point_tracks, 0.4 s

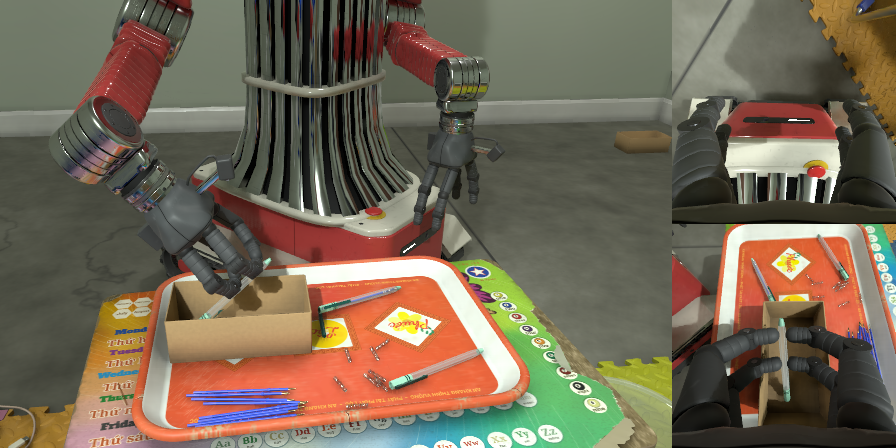R -105 63 725, 64 64 42, 15 43 -89, 5, tips 18 -12 130, 18 10 130, -18 11 130, -18 -10 130. L 205 -31 1080, -2 90 44, -61 34 -72, 126, tips 18 74 147, 18 -74 147, -18 -74 147, -18 74 147. Camera 703, 1 -90 -43
0: (177.6, 210.5, 0.675)
1: (250.2, 268.6, 0.736)
2: (250.6, 279.0, 0.714)
3: (0.018, -0.012, 0.130)
4: (0.018, 0.010, 0.130)
5: (-0.018, 0.011, 0.130)
6: (-0.018, -0.010, 0.130)
10: (452.8, 144.3, 1.028)
11: (426.5, 219.7, 1.028)
12: (463.7, 194.5, 1.133)
13: (0.018, 0.074, 0.147)
14: (0.018, -0.074, 0.147)
15: (-0.018, -0.074, 0.147)
16: (-0.018, 0.074, 0.147)

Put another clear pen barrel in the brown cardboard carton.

0: (245.6, 205.4, 0.656)
1: (298.8, 272.7, 0.727)
2: (304.6, 288.1, 0.692)
3: (0.018, -0.017, 0.130)
4: (0.018, 0.018, 0.130)
5: (-0.018, 0.018, 0.130)
6: (-0.018, -0.018, 0.130)
